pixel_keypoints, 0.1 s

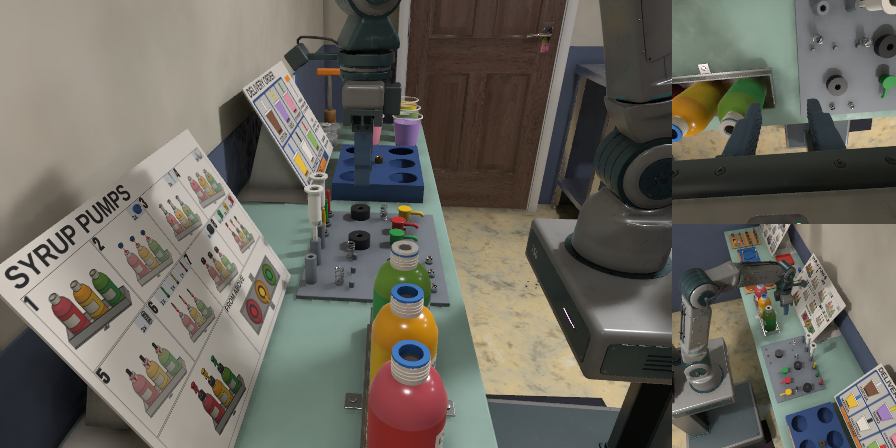R 37 -74 648, 0 90 44, 10 -44 89, 44. Camera 1265, 0 -89 -45

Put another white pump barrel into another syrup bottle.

R504273577502411574506390568
